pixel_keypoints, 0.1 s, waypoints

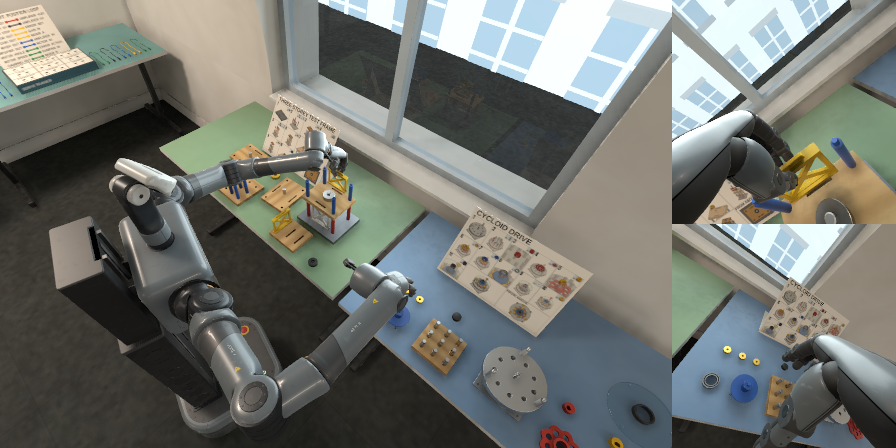R 150 205 1003, -3 63 78, 85 -39 35, 96, tips 17 -13 122, 29 106 123, 6 107 125, -18 107 121. L 7 -211 1390, -2 63 78, -68 56 -47, 11, tips 17 -32 124, 25 -60 125, 6 -60 124, -14 -43 56. Base. Camera 1207, 3 -63 -78

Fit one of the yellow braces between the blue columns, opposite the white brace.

R557571499 L502387503499424505502421501t501487496i500506498m500506497r500500500 B500500500
